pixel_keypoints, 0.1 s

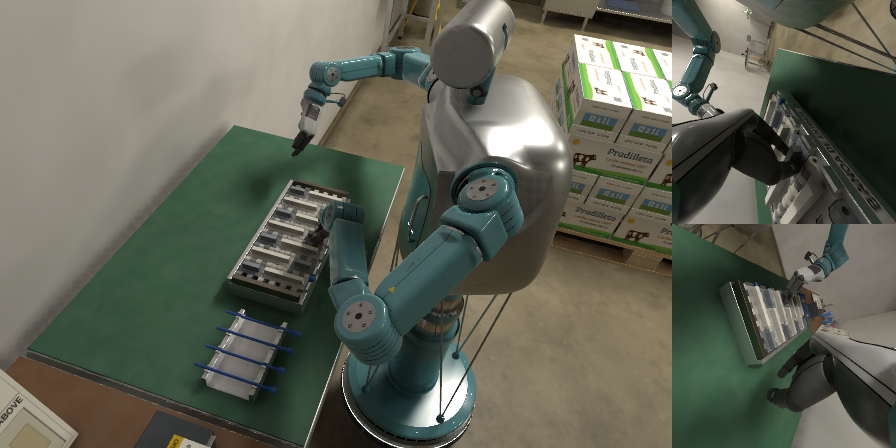R -115 -215 1392, -50 64 59, -2 67 -74, 11, tips 16 29 124, 15 65 126, 6 44 74. L -48 25 1221, -55 50 67, -28 65 -71, 3, tips 15 -34 124, 16 -59 125, 7 -45 63. Base. Camera 911, 8 -74 -67

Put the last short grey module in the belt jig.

R479338500459381502459392498t499500500i499500499m500500499 L507475497479517495483505499t500503500i499497500m500500500 B500500500
